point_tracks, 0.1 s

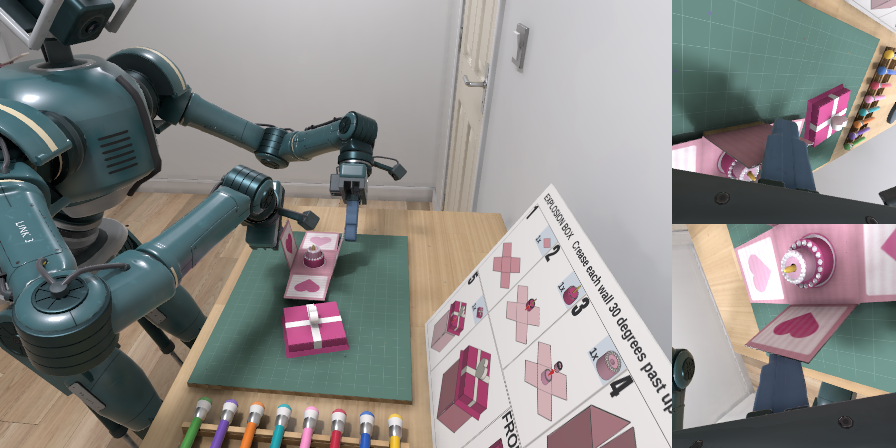R -109 15 906, 10 31 94, -7 95 -31, 0. L 28 20 894, -7 97 -21, -10 -22 -97, 0. Base. Camera 541, -2 -87 -49
0: (261.5, 209.4, 0.793)
1: (277.5, 226.0, 0.910)
2: (276.4, 236.1, 0.903)
10: (354.0, 172.3, 0.920)
11: (349.5, 232.6, 0.884)
12: (350.2, 234.8, 0.904)
base: (0.000, 0.000, 0.000)

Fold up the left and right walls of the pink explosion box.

0: (242.0, 208.7, 0.795)
1: (260.2, 226.4, 0.911)
2: (258.9, 236.5, 0.905)
10: (370.2, 172.2, 0.918)
11: (366.9, 233.0, 0.884)
12: (367.2, 235.0, 0.904)
